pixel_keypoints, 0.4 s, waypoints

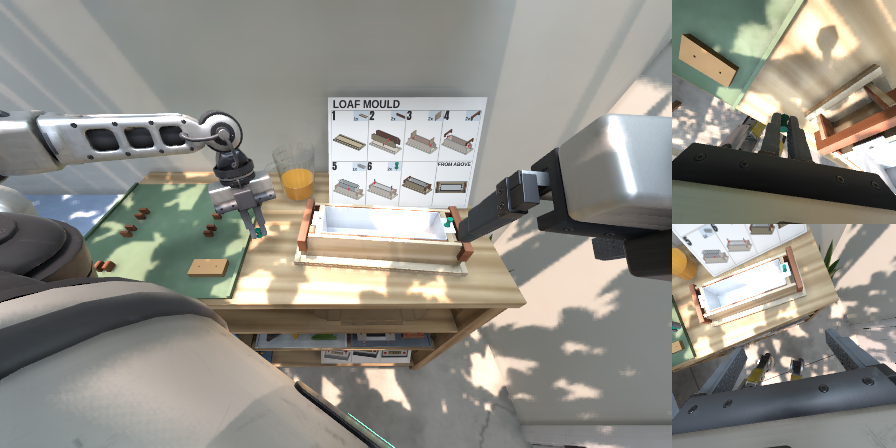R 187 13 207, 7 31 95, 99 13 -12, 110. L -171 15 493, 11 82 56, 90 -32 29, 11. Base. Head 30 48. Camera 480, 0 -67 -74

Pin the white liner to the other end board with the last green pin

R892409500 L450400498467477495459482501 B500500500
